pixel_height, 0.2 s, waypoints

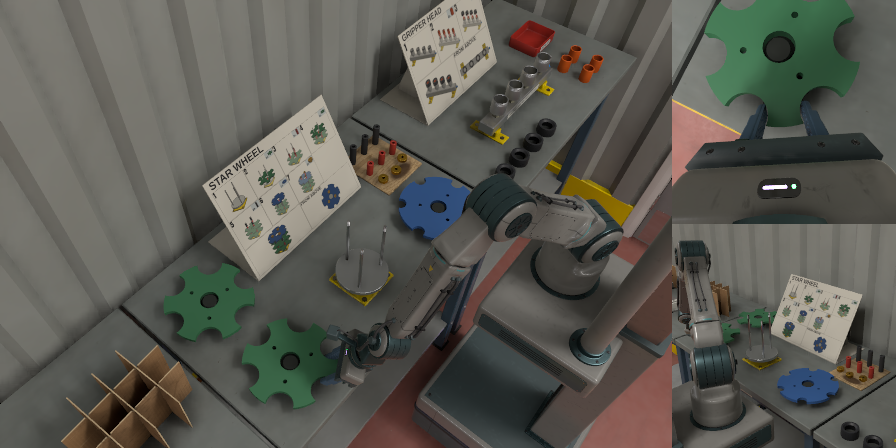R -1 1275 558, -54 84 10, 18 0 98, 49. Base. Camera 1308, 1 80 61, 100 -1 0

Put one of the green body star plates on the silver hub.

R328363061500500500490 B500500500
